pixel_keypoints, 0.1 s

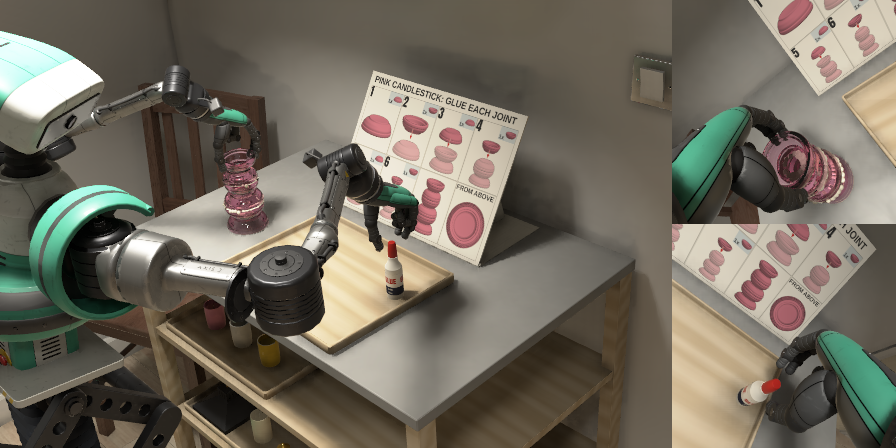R 97 24 1645, 11 86 51, 74 -41 54, 42, tips 14 19 124, 24 75 125, 6 75 125, -10 40 62, -22 40 56. L -205 -137 1929, 10 86 50, -74 40 -55, 65, tips 16 -6 124, 24 -86 125, 6 -86 125, -10 -40 62, -21 -39 56. Base. Camera 1821, -9 -86 -50

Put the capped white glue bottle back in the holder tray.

R543414474535517474562493476t500499500i500501500m500500500r500500502l500500502 L393322499388409501415392497t500479499i499511500m500510499r500500497l500500498 B500500500
